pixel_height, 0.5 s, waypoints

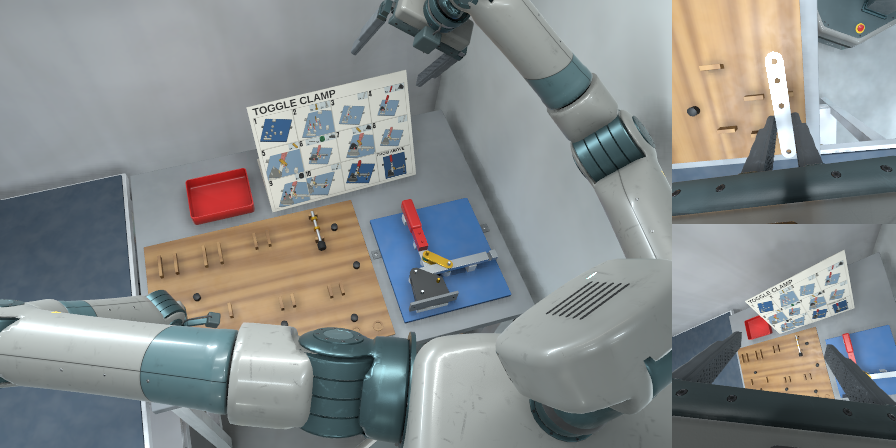R 92 735 776, -39 87 29, 88 45 -14, 128. L -332 1216 372, 0 100 0, 30 0 -95, 24. Camera 1292, -1 86 51, 100 1 0

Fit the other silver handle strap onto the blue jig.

R389062557 L280315103500440500476
